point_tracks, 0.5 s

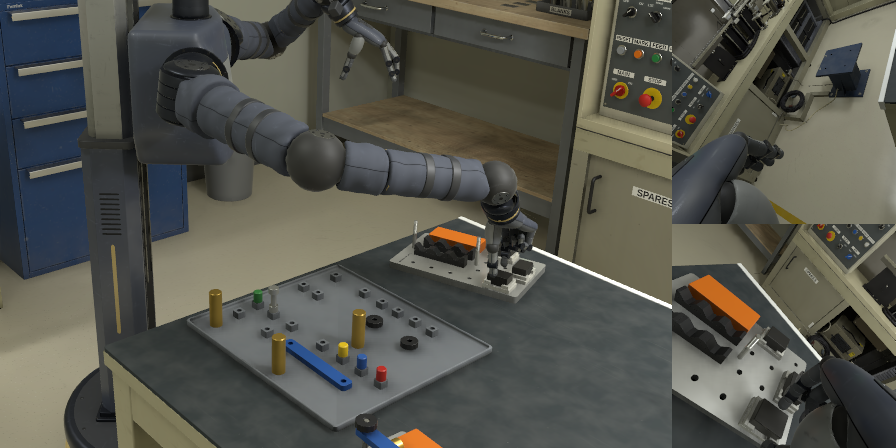R 301 74 1676, -2 92 39, 52 -32 79, 20, tips 17 22 124, 16 71 126, 7 44 66, -10 42 58, -22 40 52. L 77 -346 2134, -3 91 40, -100 -2 -4, 96, tips 15 12 123, 21 -106 124, 4 -106 125, -12 -107 122, -28 -104 102. Base. Camera 802, 3 -91 -41
0: (505.0, 202.7, 1.629)
1: (494.7, 267.5, 1.660)
2: (503.2, 259.6, 1.692)
3: (0.017, 0.022, 0.124)
4: (0.016, 0.071, 0.126)
5: (0.007, 0.044, 0.066)
6: (-0.010, 0.042, 0.058)
7: (-0.022, 0.040, 0.052)
10: (370.3, 23.2, 2.085)
11: (343.0, 74.1, 2.132)
12: (392.6, 75.4, 2.136)
13: (0.015, 0.012, 0.123)
14: (0.021, -0.106, 0.124)
15: (0.004, -0.106, 0.125)
16: (-0.012, -0.107, 0.122)
17: (-0.028, -0.104, 0.102)
base: (0.000, 0.000, 0.000)

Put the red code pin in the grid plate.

0: (471.3, 215.4, 1.523)
1: (461.2, 284.5, 1.553)
2: (469.5, 275.1, 1.587)
3: (0.016, 0.021, 0.124)
4: (0.015, 0.072, 0.126)
5: (0.006, 0.043, 0.073)
6: (-0.010, 0.041, 0.065)
7: (-0.021, 0.039, 0.059)
10: (370.0, 23.1, 2.085)
11: (342.8, 74.0, 2.131)
12: (392.4, 75.2, 2.136)
